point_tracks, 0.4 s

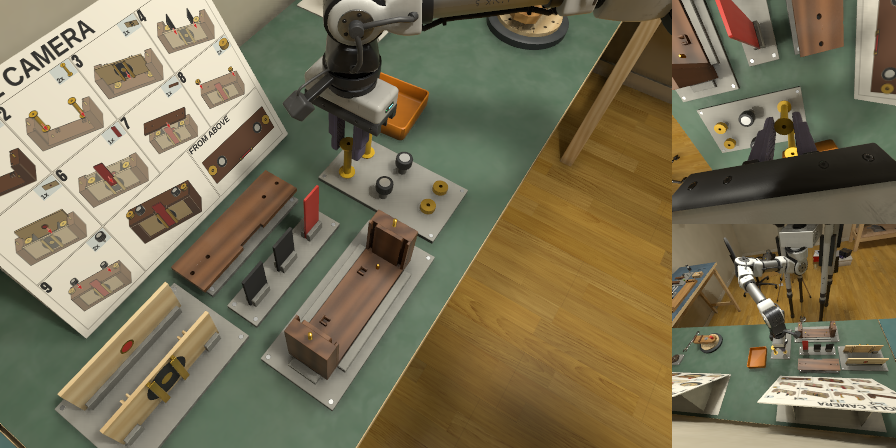R 17 -111 737, -1 53 85, -82 -48 29, 24. Camera 636, 1 -53 -85
0: (350.1, 79.1, 0.635)
1: (360.4, 151.0, 0.730)
2: (334.4, 137.3, 0.743)

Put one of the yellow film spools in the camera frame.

0: (352.4, 44.5, 0.590)
1: (361.4, 125.2, 0.686)
2: (336.6, 112.5, 0.697)
